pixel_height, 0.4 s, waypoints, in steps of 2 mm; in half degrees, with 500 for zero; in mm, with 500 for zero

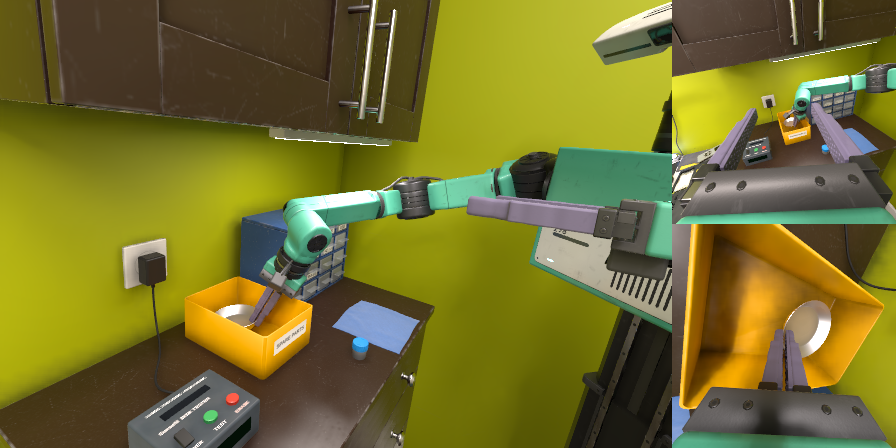R -127 390 635, -42 90 11, -87 -44 22, 3. L 173 54 343, -75 7 66, 66 6 75, 80. Camera 1300, 3 26 97, 99 -10 0

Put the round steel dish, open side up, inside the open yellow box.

R256324447500499500512 L495205623500500500500
